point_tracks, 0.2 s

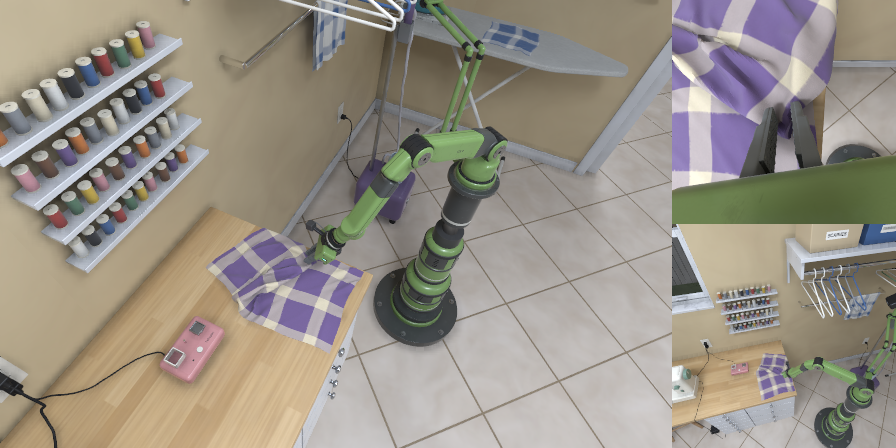R -94 110 1301, -61 43 67, 15 -77 62, 19. Camera 1866, 6 -62 -78
0: (327.8, 242.5, 1.220)
1: (304.4, 262.4, 1.289)
2: (306.7, 252.4, 1.313)

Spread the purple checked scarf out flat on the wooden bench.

0: (328.6, 242.4, 1.218)
1: (304.2, 266.3, 1.277)
2: (308.3, 248.4, 1.320)
